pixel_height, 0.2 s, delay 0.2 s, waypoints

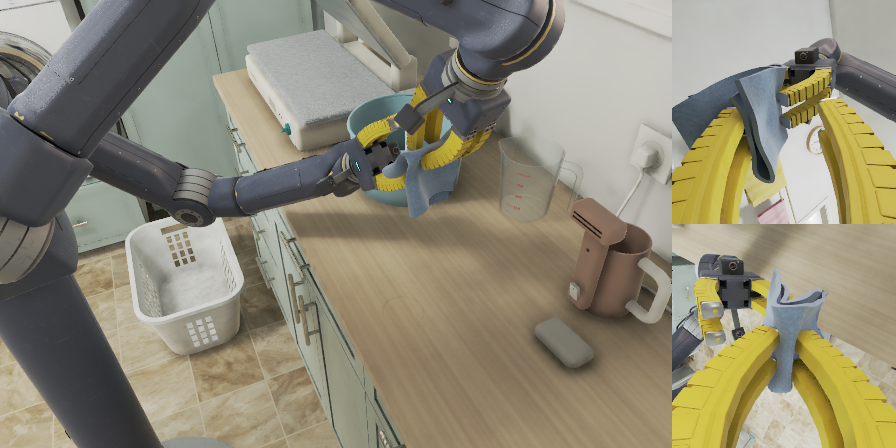R 97 406 651, -25 88 41, 47 48 -74, 8. L 78 425 697, 44 -58 -69, -32 -81 49, 61. Camera 740, -5 63 78, 100 7 0

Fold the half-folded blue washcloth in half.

R428150334500500500499 L411149311501500500461
